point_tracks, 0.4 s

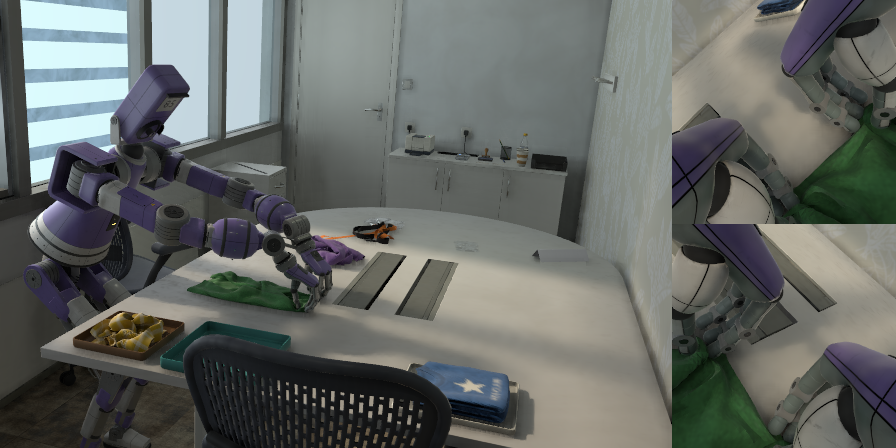R -96 246 2035, -8 96 25, 100 6 7, 9, tips 14 32 125, 21 56 126, 4 57 126, -13 56 122. L -65 222 2137, -7 96 27, -79 -21 57, 7, tips 15 -36 125, 21 -57 126, 4 -59 125, -12 -54 122. Base. Camera 782, 6 -96 -26
0: (305.7, 267.0, 2.005)
1: (298.2, 304.5, 2.034)
2: (307.8, 305.0, 2.036)
3: (0.014, 0.032, 0.125)
4: (0.021, 0.056, 0.126)
5: (0.004, 0.057, 0.126)
6: (-0.013, 0.056, 0.122)
10: (316.6, 257.1, 2.105)
11: (311.0, 291.9, 2.145)
12: (317.7, 294.2, 2.129)
13: (0.015, -0.036, 0.125)
14: (0.021, -0.057, 0.126)
15: (0.004, -0.059, 0.125)
16: (-0.012, -0.054, 0.122)
base: (0.000, 0.000, 0.000)

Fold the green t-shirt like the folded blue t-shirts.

0: (305.5, 267.7, 2.004)
1: (299.6, 305.3, 2.034)
2: (306.2, 305.7, 2.035)
3: (0.015, 0.042, 0.124)
4: (0.021, 0.047, 0.124)
5: (0.004, 0.048, 0.125)
6: (-0.013, 0.047, 0.122)
10: (316.7, 257.3, 2.105)
11: (311.9, 292.4, 2.143)
12: (316.9, 294.1, 2.131)
13: (0.015, -0.044, 0.124)
14: (0.021, -0.047, 0.124)
15: (0.004, -0.052, 0.125)
16: (-0.012, -0.047, 0.121)
